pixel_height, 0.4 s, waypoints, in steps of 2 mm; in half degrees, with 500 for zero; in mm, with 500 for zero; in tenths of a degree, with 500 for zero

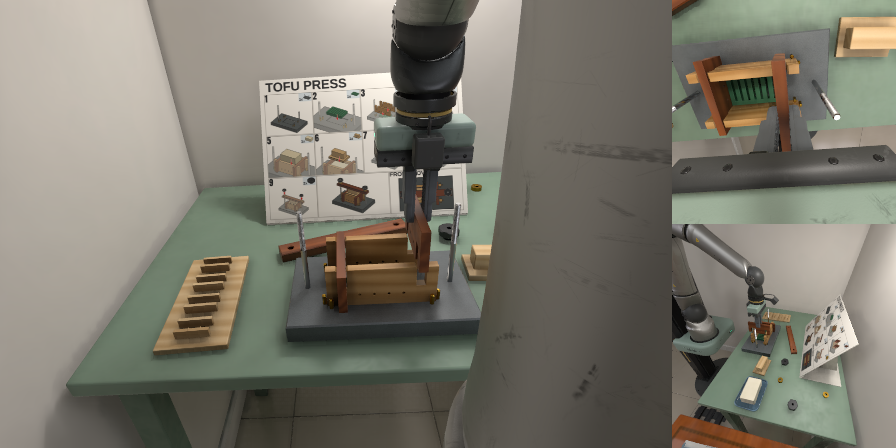R 94 243 444, 0 100 0, 100 0 -1, 11. Base. Camera 1156, -3 50 87, 100 6 0

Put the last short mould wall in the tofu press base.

R416217451499499500489
